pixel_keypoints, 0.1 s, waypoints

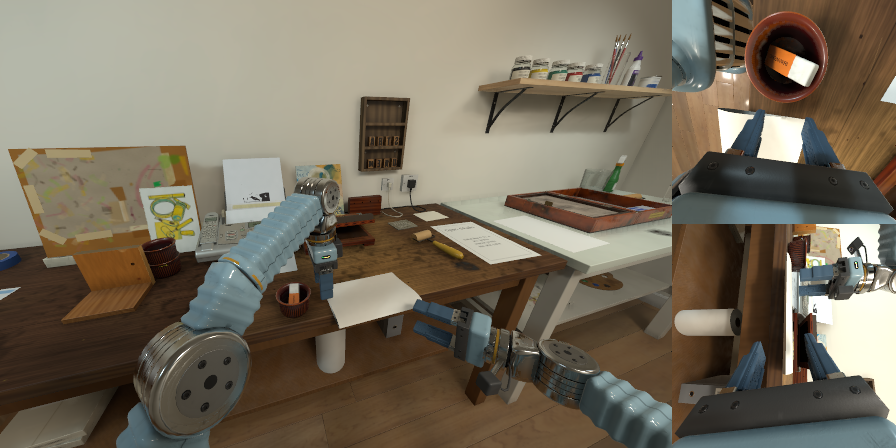R 185 205 490, -79 -14 59, -17 -88 -44, 56. L -30 147 539, 3 91 41, -28 -38 88, 53. Camera 390, 0 -92 -40

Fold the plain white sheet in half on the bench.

R644671516 L485531496484583491490609502
